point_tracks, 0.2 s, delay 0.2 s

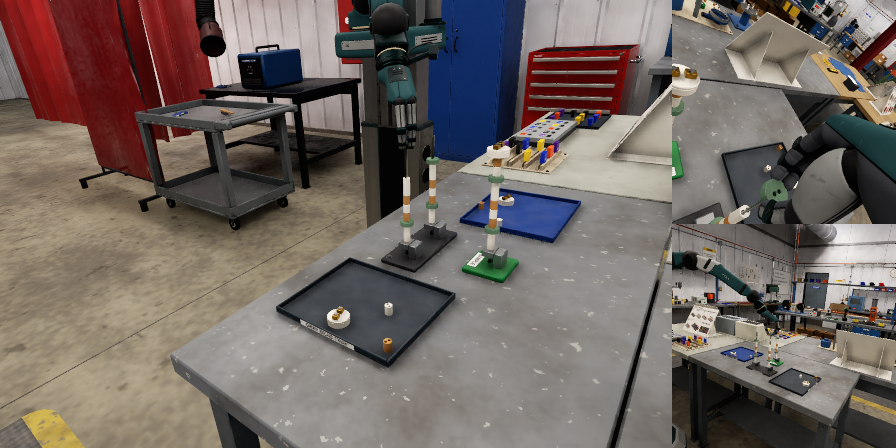R 138 -163 832, 14 90 41, -9 42 -90, 21, tips 15 27 124, 21 63 125, 4 64 125. Base. Camera 473, -8 -91 -42
0: (401.6, 73.7, 0.784)
1: (405.6, 136.0, 0.851)
2: (406.8, 141.2, 0.814)
3: (0.015, 0.027, 0.124)
4: (0.021, 0.063, 0.125)
5: (0.004, 0.064, 0.125)
base: (0.000, 0.000, 0.000)

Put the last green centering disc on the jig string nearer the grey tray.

0: (401.2, 75.7, 0.786)
1: (405.4, 138.6, 0.846)
2: (406.2, 142.0, 0.822)
3: (0.015, 0.034, 0.123)
4: (0.021, 0.061, 0.124)
5: (0.004, 0.060, 0.124)
